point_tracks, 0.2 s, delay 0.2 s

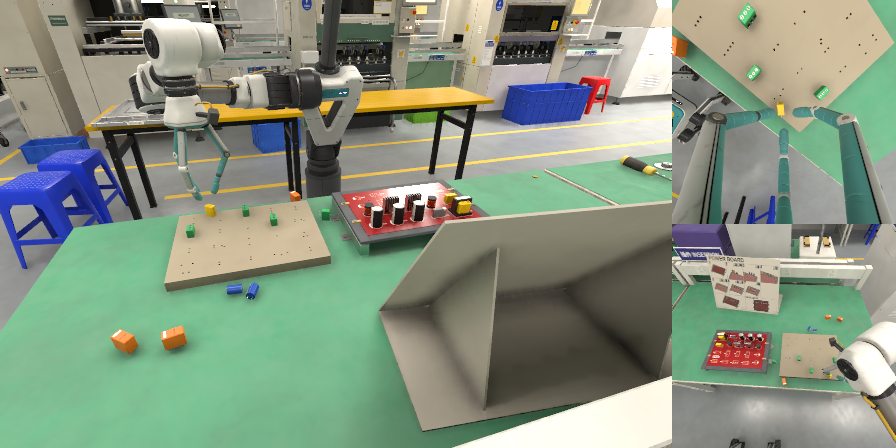R -296 -73 755, 1 87 48, -88 24 -41, 31, tips 0 -22 199, 19 11 200, -19 11 199. Base. Camera 398, 0 -85 -53
0: (190.1, 136.2, 0.697)
1: (213.8, 187.8, 0.766)
2: (189.7, 192.4, 0.745)
3: (0.000, -0.022, 0.199)
4: (0.019, 0.011, 0.200)
5: (-0.019, 0.011, 0.199)
base: (0.000, 0.000, 0.000)

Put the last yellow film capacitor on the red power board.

0: (196.5, 139.1, 0.691)
1: (218.0, 193.7, 0.747)
2: (197.7, 190.9, 0.759)
5: (-0.020, 0.011, 0.199)
